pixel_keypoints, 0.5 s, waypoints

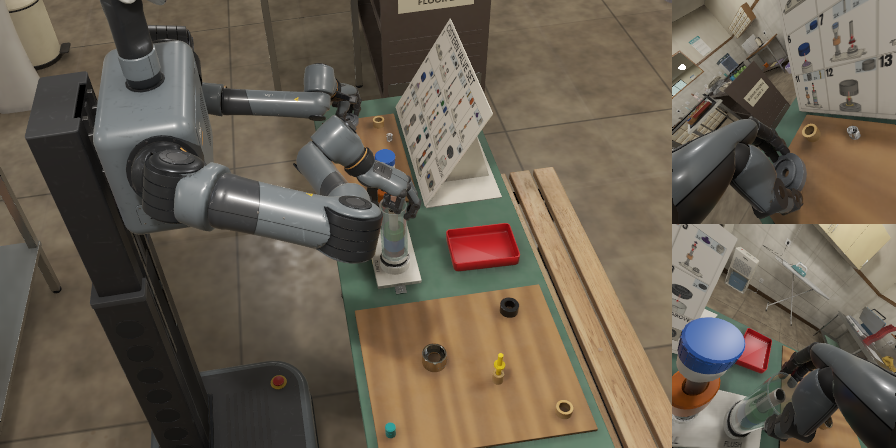R 121 -33 1622, 8 71 70, 97 10 -22, 52, tips 17 12 124, 27 82 125, 6 79 126, -14 43 57. L 33 -286 2069, 8 69 72, -42 68 -60, 49, tips 17 -14 124, 26 -79 125, 6 -80 124, -14 -43 56. Base. Camera 1310, -8 -71 -70

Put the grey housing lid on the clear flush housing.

R553409499534471500576477498t500488499i501513499m500514499r500499505 L534274449531341454542323448t502471493i499515498m500515496r500500500 B500500500
